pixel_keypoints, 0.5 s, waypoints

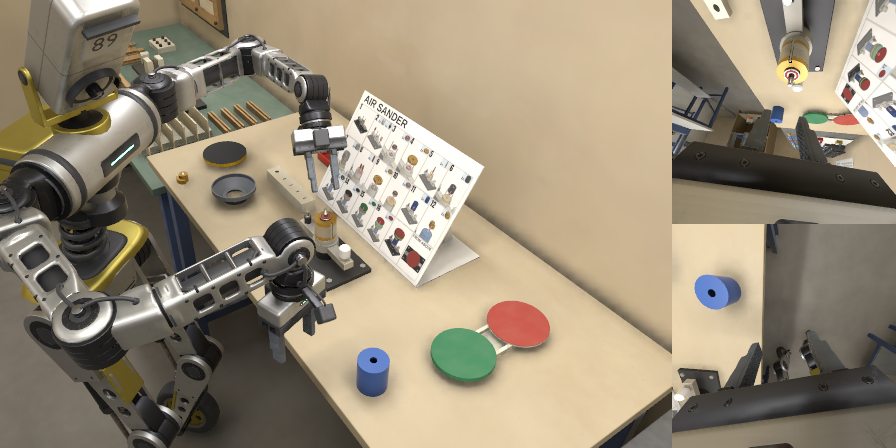R -69 194 1005, -1 79 61, -61 48 -63, 64. L -23 -82 1292, 14 99 -2, 97 -13 18, 36. Base. Camera 934, 0 -79 -62

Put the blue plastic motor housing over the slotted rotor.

R454595499 L480359499501440499476444499 B500500426
